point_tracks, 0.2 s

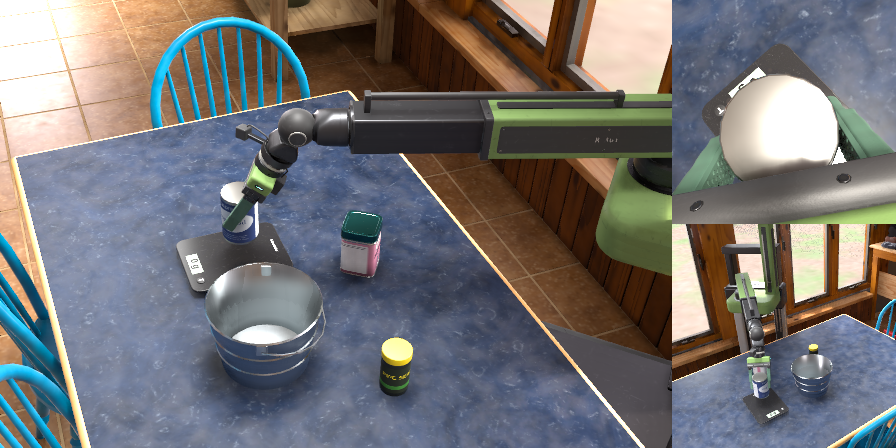R -207 -26 1839, -52 61 60, 14 -63 77, 73. Camera 2036, 3 -77 -64
0: (261.9, 173.0, 1.768)
1: (228.8, 224.7, 1.803)
2: (239.3, 196.8, 1.875)

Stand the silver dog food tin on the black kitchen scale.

0: (262.0, 179.3, 1.778)
1: (229.7, 229.2, 1.817)
2: (239.0, 204.1, 1.881)
